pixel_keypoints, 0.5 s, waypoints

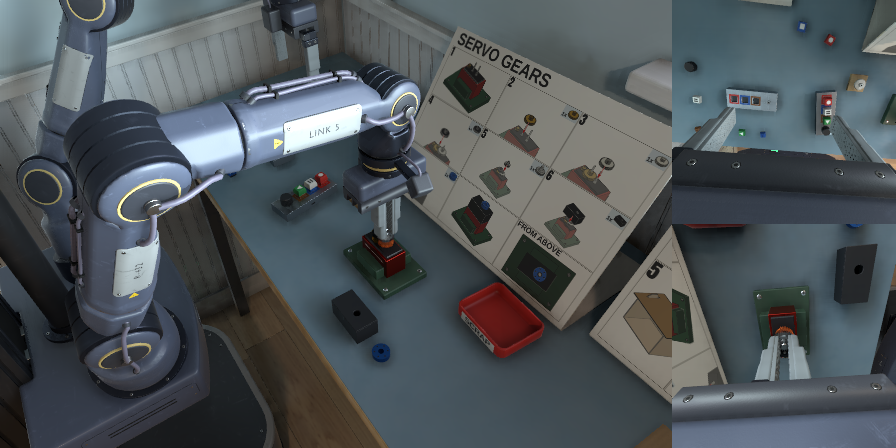R 75 5 811, 8 72 69, -85 41 -33, 9. L -71 -288 970, 8 72 69, 53 56 -64, 110. Base. Camera 662, -8 -72 -69

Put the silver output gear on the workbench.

R546406497554496496541506498 L451162500478282500444243500
